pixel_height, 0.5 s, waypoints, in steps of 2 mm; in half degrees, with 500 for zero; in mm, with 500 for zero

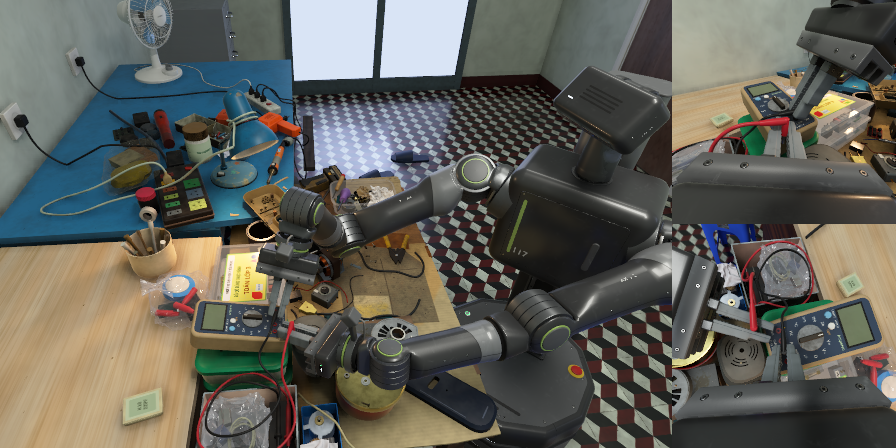R -109 663 542, -24 87 -43, -97 -21 11, 8. L -88 678 503, -89 15 43, 46 15 88, 7. Camera 1496, 1 64 77, 100 -1 0

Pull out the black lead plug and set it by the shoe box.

R276308418500500500492 L286331406499500498493
